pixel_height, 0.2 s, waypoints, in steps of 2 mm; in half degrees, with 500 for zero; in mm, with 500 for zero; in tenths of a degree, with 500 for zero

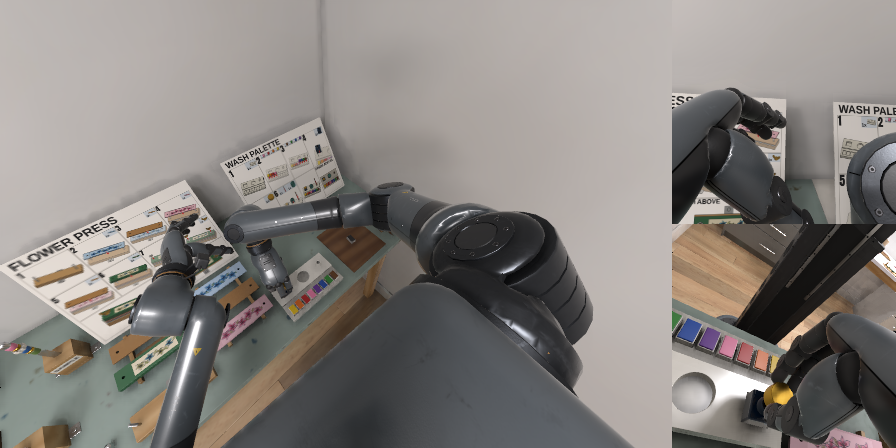R -156 653 280, 0 100 0, 47 0 -88, 19, tips 16 28 123, 25 64 124, 6 64 124, -14 43 57. L -306 462 319, 24 65 73, 79 30 -53, 96, tips 17 13 122, 29 -106 123, 6 -107 125, -18 -107 121. Base. Camera 1535, 0 79 61, 100 0 0

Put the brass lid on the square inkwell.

R282283439500500500485t501512497i499494498m500494498r500500500 L208235536 B500500500
